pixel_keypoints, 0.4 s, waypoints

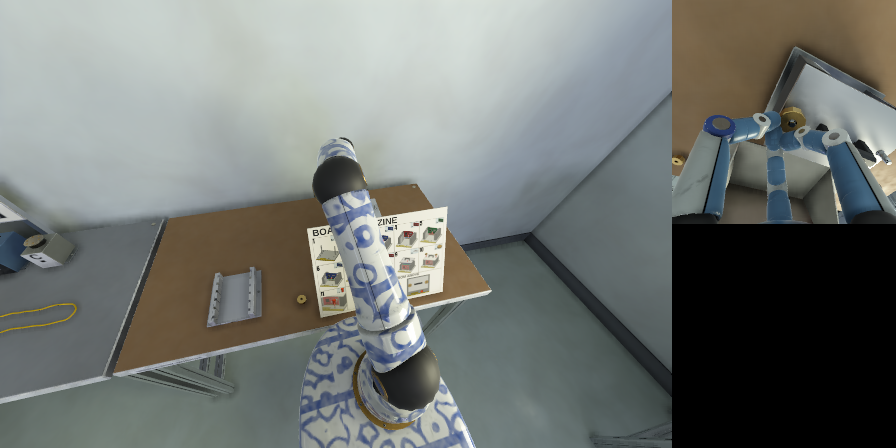R 14 -57 885, -2 66 75, 100 -3 5, 9, tips 0 -12 142, -10 8 131, -9 -7 137. Base. Camera 1595, 0 -66 -75

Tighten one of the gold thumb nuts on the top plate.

R504440502497477501510476502t500489503i532504515m487520509 B500500500
